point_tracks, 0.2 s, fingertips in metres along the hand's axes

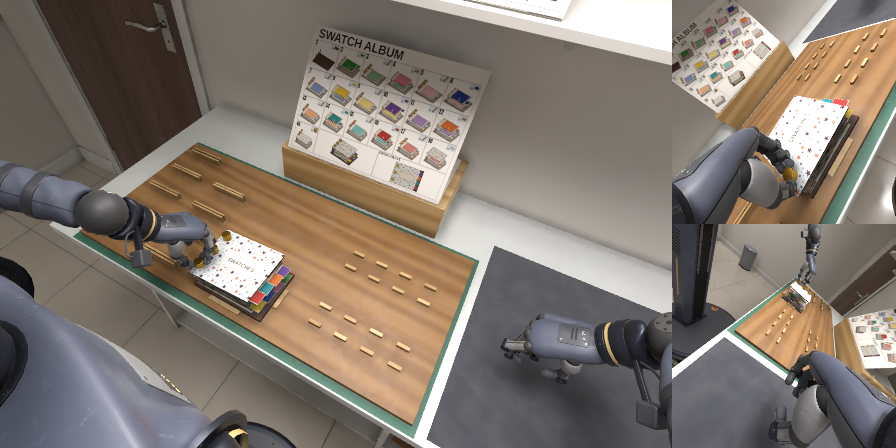R 327 244 641, -4 65 76, -88 -39 29, 17, tips 17 24 107, 17 69 107, 6 43 74, -10 40 66, -21 39 60. L -287 74 786, -3 65 76, -81 43 -41, 15, tips 15 -29 125, 24 -59 126, 6 -58 126, -9 -40 66, -21 -39 59. Base. Camera 748, 3 -65 -76
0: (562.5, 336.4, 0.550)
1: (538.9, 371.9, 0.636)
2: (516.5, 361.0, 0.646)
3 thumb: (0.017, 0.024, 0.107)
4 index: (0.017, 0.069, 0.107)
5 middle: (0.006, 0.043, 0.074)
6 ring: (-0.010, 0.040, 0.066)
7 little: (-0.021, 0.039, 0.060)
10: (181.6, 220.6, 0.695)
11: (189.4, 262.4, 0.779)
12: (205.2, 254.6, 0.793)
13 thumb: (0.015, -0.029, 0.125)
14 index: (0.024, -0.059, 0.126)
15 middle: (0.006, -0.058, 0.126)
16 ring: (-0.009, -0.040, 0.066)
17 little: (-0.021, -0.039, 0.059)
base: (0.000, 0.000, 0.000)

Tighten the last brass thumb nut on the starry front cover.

0: (562.6, 336.6, 0.550)
1: (539.0, 372.0, 0.635)
2: (516.5, 361.1, 0.646)
3 thumb: (0.017, 0.023, 0.107)
6 ring: (-0.010, 0.040, 0.065)
7 little: (-0.021, 0.039, 0.059)
10: (181.7, 221.4, 0.696)
11: (192.0, 260.5, 0.784)
12: (201.9, 257.8, 0.789)
13 thumb: (0.016, -0.046, 0.121)
14 index: (0.023, -0.055, 0.124)
15 middle: (0.006, -0.055, 0.123)
16 ring: (-0.009, -0.040, 0.064)
17 little: (-0.021, -0.040, 0.057)
